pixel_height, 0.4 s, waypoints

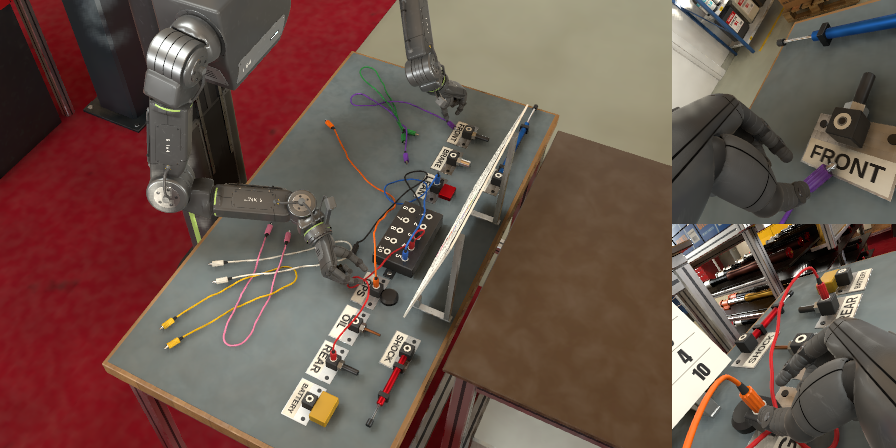R 14 1328 922, 88 41 -27, -30 4 -95, 11, tips 13 23 104, 13 56 105, 5 36 62, -8 34 55, -18 33 50. L 265 1334 1434, 0 100 0, -88 0 -47, 11, tips 13 -23 104, 13 -56 106, 6 -36 62, -8 -34 55, -18 -33 50. Base. Camera 1381, -2 78 63, 100 3 0

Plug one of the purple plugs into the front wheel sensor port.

R360273053500500500501t500501500i500500500m500500500r500501499l500500499 L452113044500499500499t500500500i500500500m500500500r500500500l500500499 B500500500
